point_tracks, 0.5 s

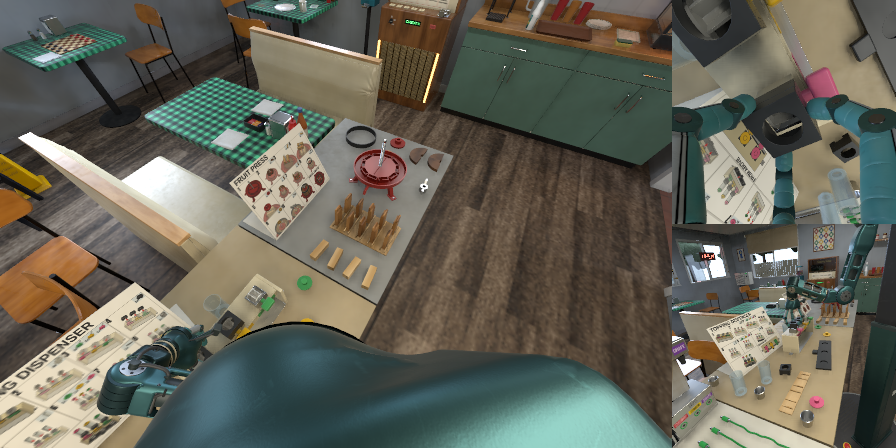R -356 348 662, -2 58 82, -1 82 -58, 57, tips 0 -38 152, 28 16 151, -35 20 153. Base. Head -25 55. Camera 924, 0 -57 -82
0: (174.2, 349.5, 0.564)
1: (201.9, 341.5, 0.684)
2: (192.3, 374.7, 0.640)
3: (0.000, -0.038, 0.152)
4: (0.028, 0.016, 0.151)
5: (-0.035, 0.020, 0.153)
base: (0.000, 0.000, 0.000)
head: (-0.438, 0.959)

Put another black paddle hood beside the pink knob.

0: (176.1, 349.6, 0.571)
1: (202.3, 344.7, 0.687)
2: (194.7, 371.3, 0.651)
3: (0.000, -0.027, 0.149)
4: (0.025, 0.013, 0.150)
5: (-0.024, 0.010, 0.149)
